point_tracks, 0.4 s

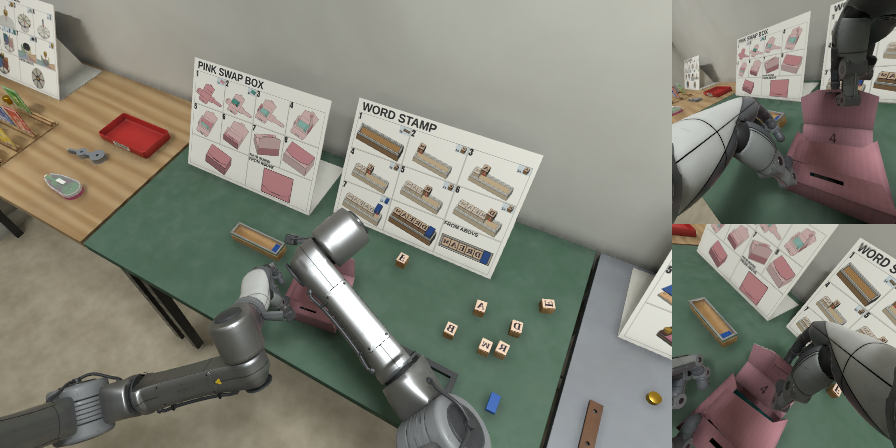R -18 71 980, -14 65 74, 15 -73 67, 14, tips 16 30 122, 18 73 124, 7 47 80, -11 43 71. L -112 147 985, 38 30 87, 31 85 -43, 14, tips 16 -29 122, 18 -72 123, 7 -47 80, -11 -43 71. Base. Camera 918, -6 -61 -79
0: (334.5, 219.3, 0.890)
1: (325.7, 261.8, 0.968)
2: (328.2, 249.6, 0.991)
3: (0.016, 0.030, 0.122)
4: (0.018, 0.073, 0.124)
5: (0.007, 0.047, 0.080)
6: (-0.011, 0.043, 0.071)
10: (254.5, 280.0, 0.880)
11: (286.1, 297.3, 0.978)
12: (282.0, 283.3, 0.992)
13: (0.016, -0.029, 0.122)
14: (0.018, -0.072, 0.123)
15: (0.007, -0.047, 0.080)
16: (-0.011, -0.043, 0.071)
base: (0.000, 0.000, 0.000)

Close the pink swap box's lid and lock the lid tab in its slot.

0: (329.2, 260.6, 0.843)
1: (312.2, 296.6, 0.925)
2: (312.9, 282.3, 0.945)
3: (0.016, 0.029, 0.122)
4: (0.018, 0.071, 0.123)
10: (255.8, 282.3, 0.887)
11: (287.1, 300.2, 0.984)
12: (282.2, 283.5, 1.001)
13: (0.015, -0.023, 0.125)
14: (0.017, -0.072, 0.123)
16: (-0.011, -0.044, 0.072)
